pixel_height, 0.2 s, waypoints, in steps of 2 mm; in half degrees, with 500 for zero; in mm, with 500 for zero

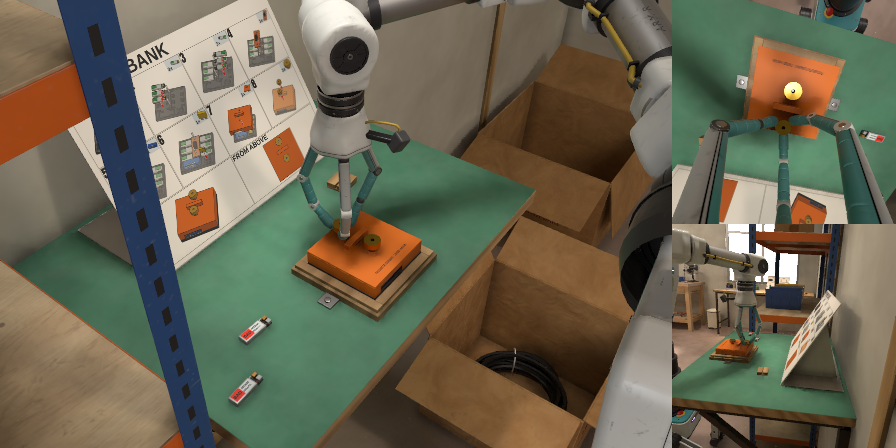R 3 672 758, 0 100 0, -81 0 -59, 19, tips 0 -16 199, 14 7 198, -14 7 198. Camera 1582, 0 66 75, 100 1 0

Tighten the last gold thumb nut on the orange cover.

R340224455500500500499t500499500i501500500m500500500
